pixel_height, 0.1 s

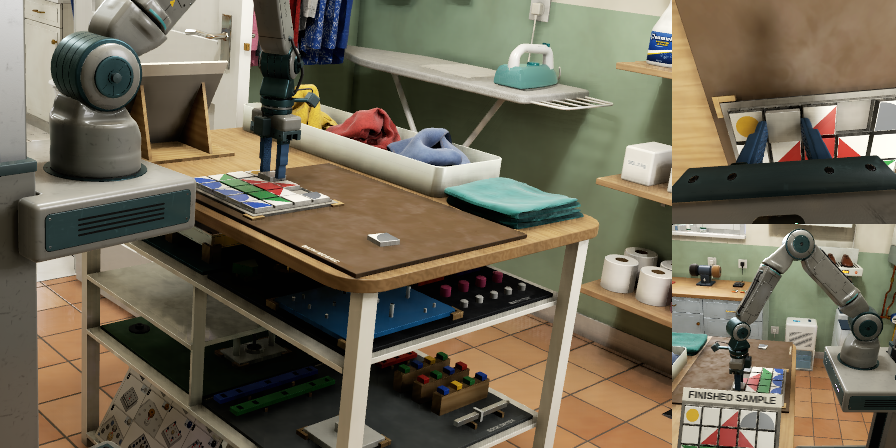R -91 480 1875, 0 100 0, 66 0 -75, 41. Base. Camera 523, 3 30 95, 100 -8 0

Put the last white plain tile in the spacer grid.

R272171037500500500495 B500500500
